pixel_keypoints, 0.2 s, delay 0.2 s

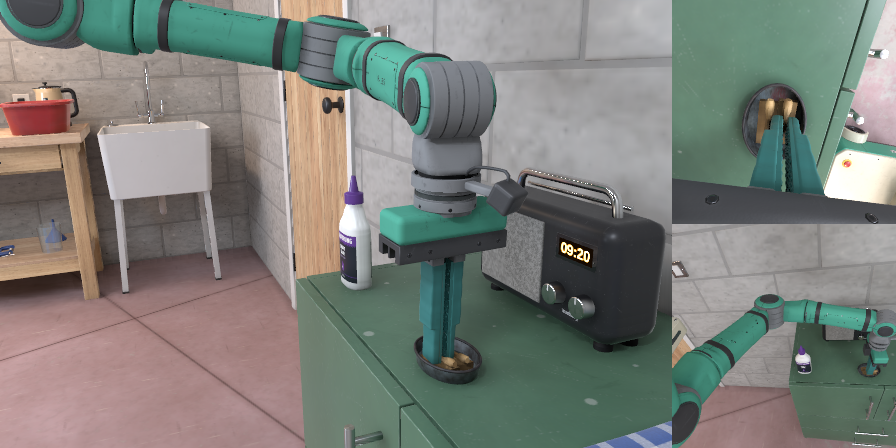R 115 140 636, 2 95 30, -93 13 -36, 5. Camera 1129, -3 -96 -26

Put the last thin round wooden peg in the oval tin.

R605535501615679505585690496
